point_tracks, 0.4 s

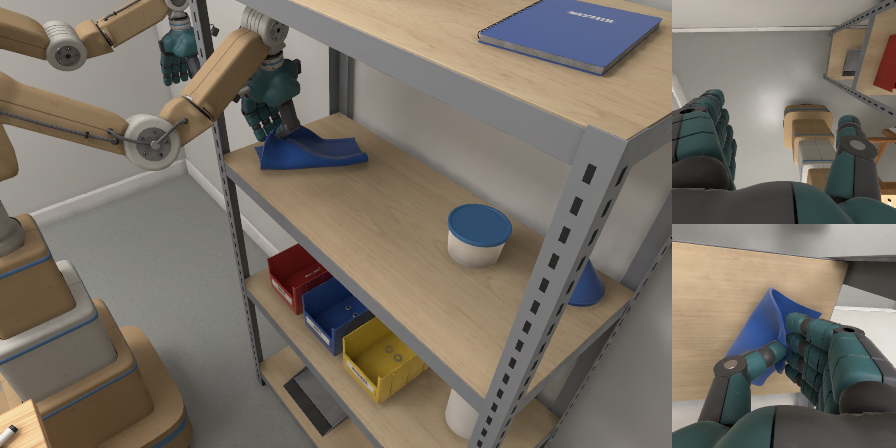R -139 -231 1191, 1 63 78, -67 -57 47, 0, tips 0 -10 176, 43 13 182, 14 13 182, -14 13 182, -43 13 182. L -451 -435 1544, -1 76 65, 61 51 -60, 156, tips 0 97 180, 43 -93 183, 14 -93 183, -14 -93 183, -43 -93 183. Camera 1718, 0 -76 -65
0: (272.1, 85.1, 1.097)
1: (280.2, 129.2, 1.186)
2: (275.1, 125.2, 1.195)
3: (0.000, -0.010, 0.176)
4: (0.043, 0.013, 0.182)
5: (0.014, 0.013, 0.182)
6: (-0.014, 0.013, 0.182)
7: (-0.043, 0.013, 0.182)
10: (183.6, 46.1, 1.466)
11: (203.9, 94.3, 1.491)
12: (179.1, 74.8, 1.597)
13: (0.000, 0.097, 0.180)
14: (0.043, -0.093, 0.183)
15: (0.014, -0.093, 0.183)
16: (-0.014, -0.093, 0.183)
17: (-0.043, -0.093, 0.183)

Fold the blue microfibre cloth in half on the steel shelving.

0: (272.1, 85.7, 1.102)
1: (279.7, 130.1, 1.189)
2: (274.6, 126.2, 1.198)
3: (0.000, 0.004, 0.170)
4: (0.043, 0.006, 0.179)
5: (0.014, 0.006, 0.179)
6: (-0.014, 0.006, 0.179)
7: (-0.043, 0.006, 0.179)
10: (183.6, 46.2, 1.467)
11: (203.9, 94.3, 1.492)
12: (179.1, 74.8, 1.597)
